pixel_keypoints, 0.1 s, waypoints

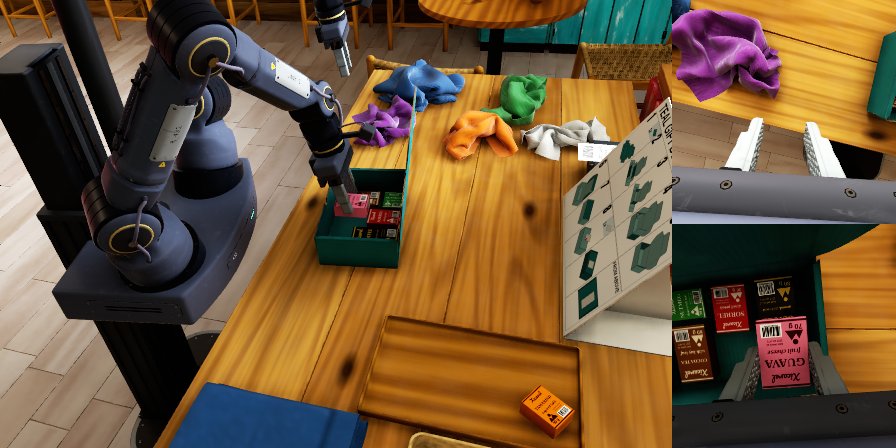R 28 -49 1129, 33 77 55, -21 62 -75, 45. L 23 -388 1383, 26 76 59, -13 63 -76, 40. Base. Camera 808, -9 -77 -63

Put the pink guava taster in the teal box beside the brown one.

R491371538513432532508455541 L496195500507273500510258500 B500500500
